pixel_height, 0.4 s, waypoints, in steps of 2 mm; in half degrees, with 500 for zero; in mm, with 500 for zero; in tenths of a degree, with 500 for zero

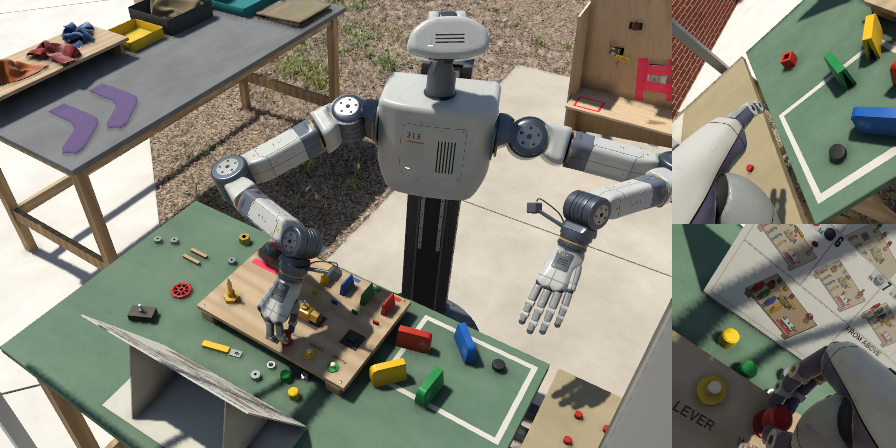R -144 1097 893, 1 100 1, -56 2 -83, 15, tips 16 31 124, 24 60 126, 7 62 125, -10 43 56, -22 42 51. L 423 1006 894, 0 100 0, 58 0 82, 96, tips 17 31 114, 27 -143 97, 4 -154 102, -18 -145 97, -38 -123 85. Base. Camera 2013, -2 65 76, 100 3 0

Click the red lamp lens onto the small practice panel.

R286336452500500500485t503519494i498490496m500493497r500500500l501500500 L542301504t500502499i500500500l500499500 B500500500
